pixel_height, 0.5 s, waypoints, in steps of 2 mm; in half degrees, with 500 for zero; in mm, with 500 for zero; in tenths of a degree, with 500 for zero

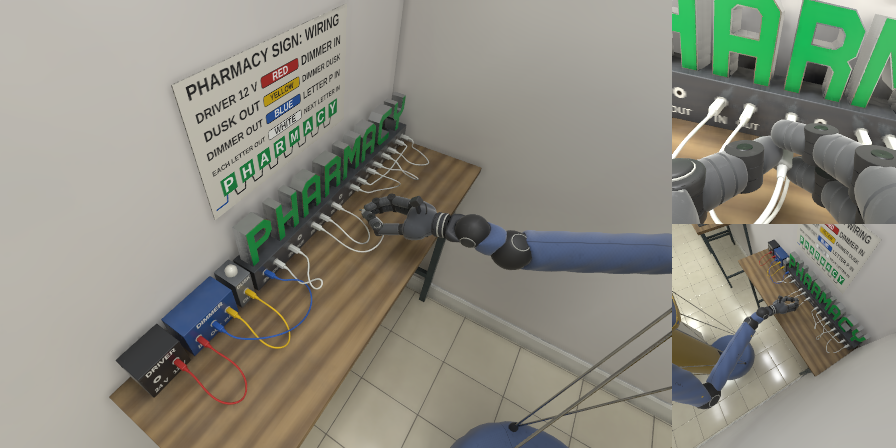R 101 698 715, -82 27 50, 49 -13 86, 0, tips 0 -12 176, 15 0 175, -15 12 179. Base. Camera 1608, 1 72 69, 100 -1 0

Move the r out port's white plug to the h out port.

R353226459500501500500t500510496i500499500m500484493
